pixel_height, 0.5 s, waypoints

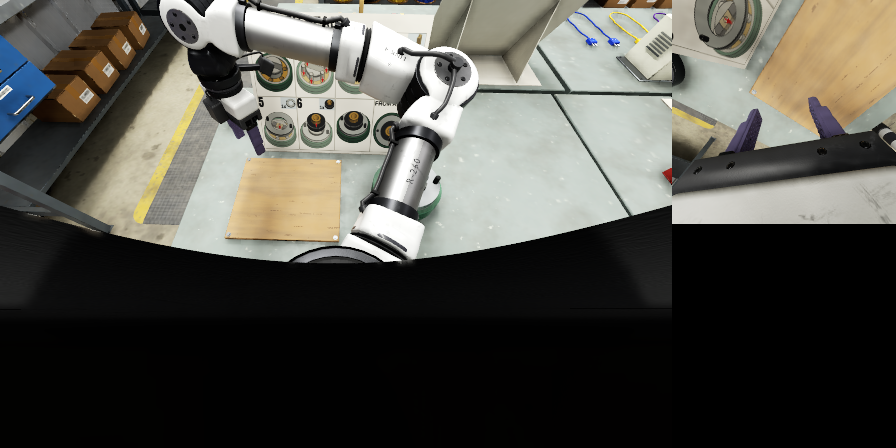R -199 370 403, 0 100 0, 74 0 -68, 66. Base. Head 0 63. Camera 482, 0 89 45, 100 0 0

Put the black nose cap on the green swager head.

R222133112500445500500 B500500500
